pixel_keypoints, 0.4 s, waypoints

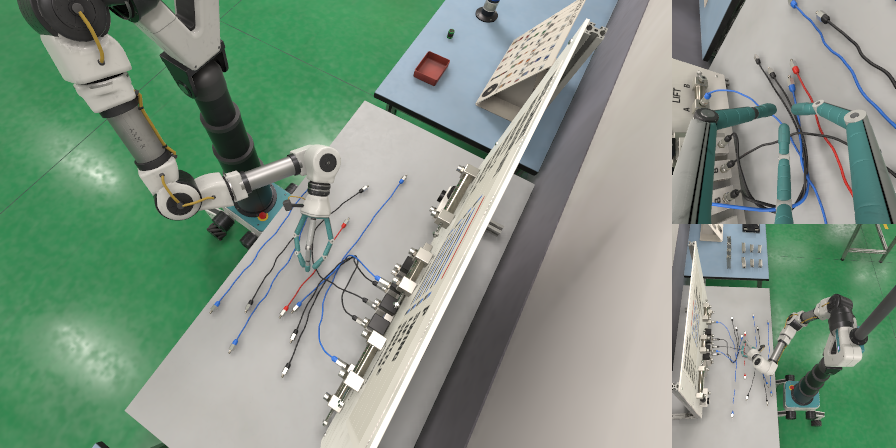R -75 115 974, -14 96 26, 9 -25 97, 22, tips 0 -18 199, 15 9 200, -15 9 199. Base. Camera 1038, 2 -39 -92

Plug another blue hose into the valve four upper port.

R475509499471575503473563510t500498500i502501500m498501500
